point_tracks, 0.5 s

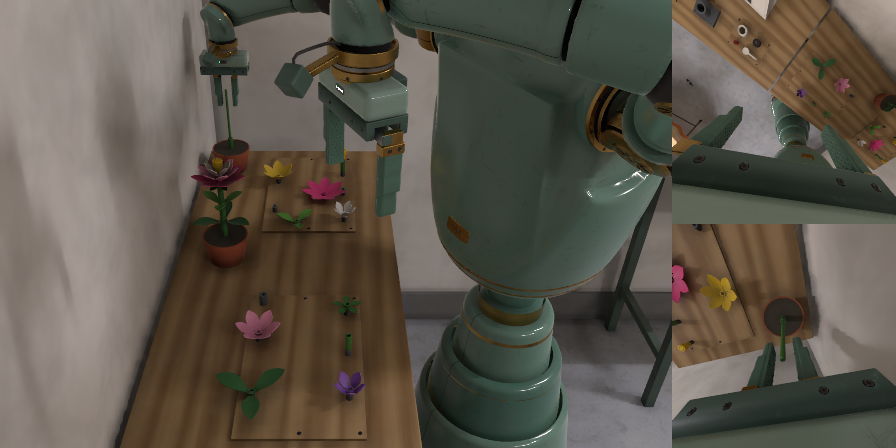R -265 -304 1644, -1 83 56, -100 -2 0, 25. L 25 -51 732, -1 83 56, -44 -51 74, 110. Base. Camera 858, 1 -83 -56
0: (222.9, 51.8, 1.578)
1: (236.1, 99.5, 1.644)
2: (217.7, 99.2, 1.644)
10: (361.0, 71.2, 0.664)
11: (332.0, 150.4, 0.780)
12: (386.9, 205.1, 0.684)
base: (0.000, 0.000, 0.000)

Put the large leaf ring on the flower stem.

0: (220.9, 50.3, 1.486)
1: (235.8, 101.4, 1.551)
2: (214.6, 99.9, 1.556)
10: (361.3, 71.2, 0.664)
11: (332.2, 150.4, 0.780)
12: (387.2, 205.1, 0.684)
